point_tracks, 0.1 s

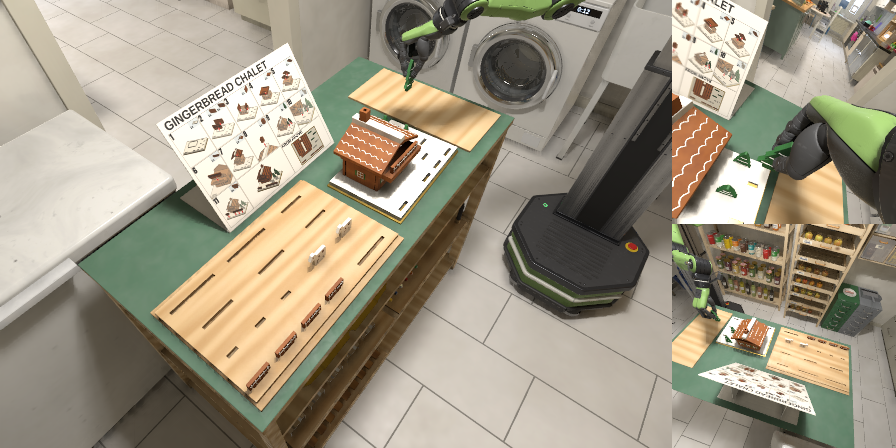R 193 -399 1110, -7 73 68, -77 -46 43, 4, tips 15 34 124, 24 52 126, 6 54 125, -10 43 56. Base. Camera 836, -1 -62 -78
0: (417.7, 22.2, 1.029)
1: (412.5, 71.9, 1.105)
2: (404.8, 69.1, 1.115)
3: (0.015, 0.034, 0.124)
4: (0.024, 0.052, 0.126)
5: (0.006, 0.054, 0.125)
6: (-0.010, 0.043, 0.056)
base: (0.000, 0.000, 0.000)

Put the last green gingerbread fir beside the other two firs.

0: (416.4, 30.5, 1.045)
1: (410.7, 78.7, 1.122)
2: (404.4, 76.3, 1.130)
3: (0.017, 0.044, 0.121)
4: (0.022, 0.045, 0.123)
5: (0.006, 0.050, 0.123)
base: (0.000, 0.000, -0.001)
